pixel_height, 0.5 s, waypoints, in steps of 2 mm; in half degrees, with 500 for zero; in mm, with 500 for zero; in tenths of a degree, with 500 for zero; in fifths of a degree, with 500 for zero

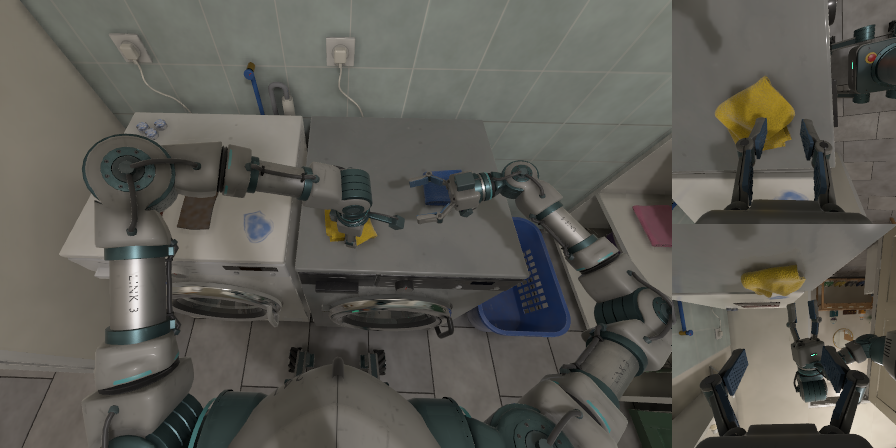R 182 569 378, -95 30 -5, 5 0 -100, 90. L 43 636 328, 7 99 13, -28 15 -95, 43. Base. Head 2 61. Camera 1557, 0 87 49, 100 0 0

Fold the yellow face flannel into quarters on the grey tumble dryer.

R413200494500500500500 L354233458508519501500
